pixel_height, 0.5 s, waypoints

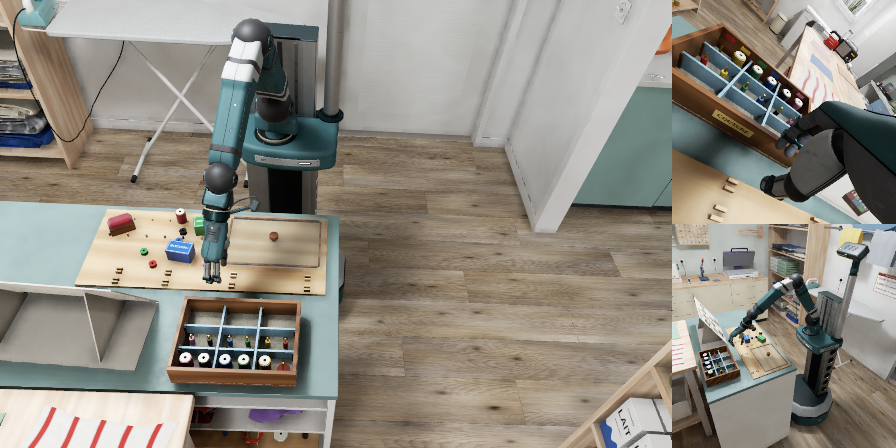R -234 1030 783, 0 100 -1, -19 -1 -98, 38, tips 15 20 125, 21 73 126, 4 73 126. Base. Camera 1133, 4 73 68, 100 -6 0

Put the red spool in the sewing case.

R188218100501537499503t500500500i500502500m500502500 B500500500
